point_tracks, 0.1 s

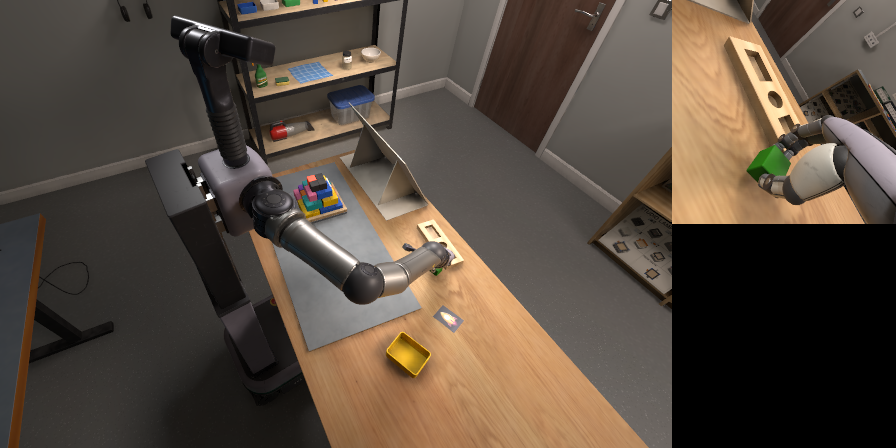R 332 140 1137, 1 65 76, 74 -52 43, 24, tips 13 21 104, 20 57 105, 5 57 105, -8 34 51. Base. Camera 1820, -1 -65 -76
0: (444.5, 243.4, 1.045)
1: (432.0, 269.5, 1.127)
2: (440.3, 261.8, 1.146)
3: (0.013, 0.021, 0.104)
4: (0.020, 0.057, 0.105)
5: (0.005, 0.057, 0.105)
6: (-0.008, 0.034, 0.051)
base: (0.000, 0.000, 0.000)

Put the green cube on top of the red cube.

0: (439.1, 230.4, 1.026)
1: (428.5, 256.7, 1.110)
2: (433.7, 251.2, 1.124)
3: (0.016, 0.047, 0.095)
4: (0.018, 0.043, 0.101)
5: (0.004, 0.044, 0.100)
6: (-0.008, 0.034, 0.049)
